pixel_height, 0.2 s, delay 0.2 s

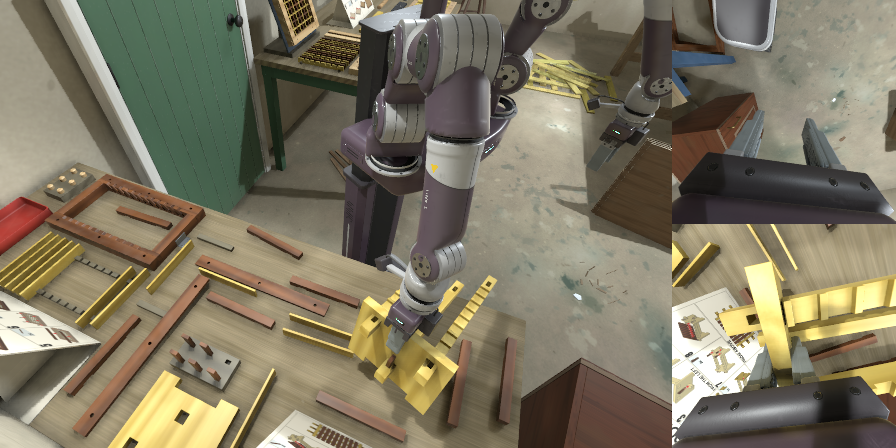R 131 640 272, -13 98 -15, 67 19 72, 22. L 718 573 742, 0 100 0, 80 0 61, 54. Base. Camera 845, 1 75 66, 100 -2 0

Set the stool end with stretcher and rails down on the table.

R398338206501500499478 L599159272 B504497506
